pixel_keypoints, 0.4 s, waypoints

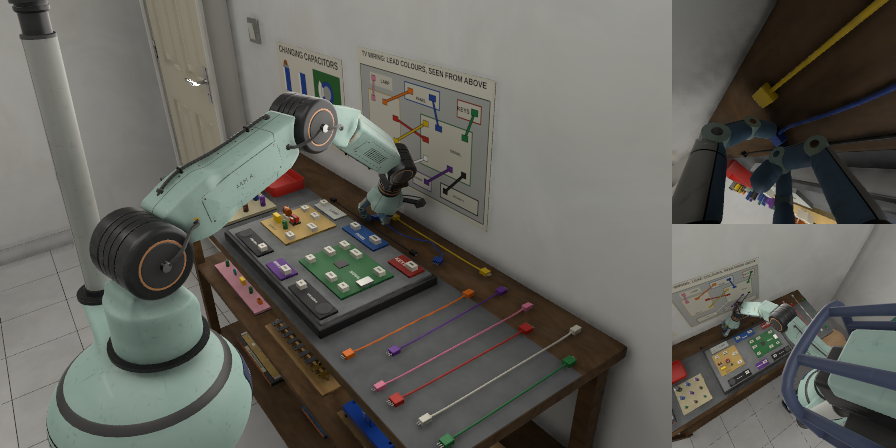R 115 -13 1536, -12 51 85, -64 62 -46, 27, tips 0 -18 138, -18 -10 95, -22 13 147. Base. Camera 758, -8 -87 -49

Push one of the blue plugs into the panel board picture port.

R548448493546476495534494493t500500501i500500500m500500500 B500500500
